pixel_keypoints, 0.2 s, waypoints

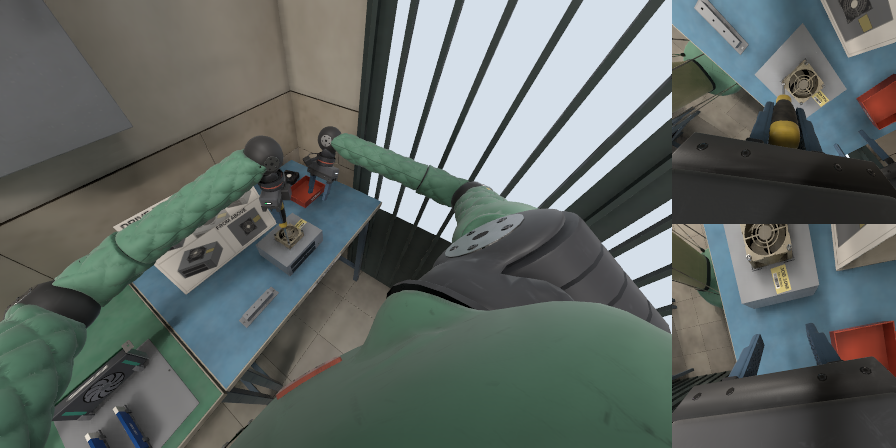R -72 -119 884, -25 84 48, -81 -45 37, 60. L -171 -27 685, -1 64 77, 2 -77 64, 29. Base. Head -38 50. Camera 769, 0 -64 -77

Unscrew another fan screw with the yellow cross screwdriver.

R488410500 L436442502444483488444490516 B500500500 E502500
